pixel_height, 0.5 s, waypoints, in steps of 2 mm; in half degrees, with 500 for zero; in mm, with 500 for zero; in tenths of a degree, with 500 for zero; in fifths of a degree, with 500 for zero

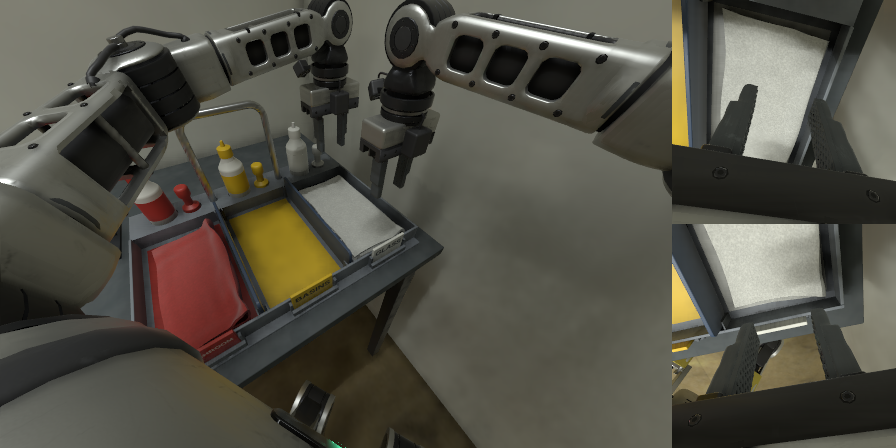R 94 246 335, -1 100 0, 84 1 55, 44. L -12 247 500, 0 100 1, 84 0 54, 44. Base. Head 25 46. Camera 1216, 0 72 69, 100 0 0

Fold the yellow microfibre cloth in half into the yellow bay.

R388184486500500500500 L331141485500500500500 B429507395
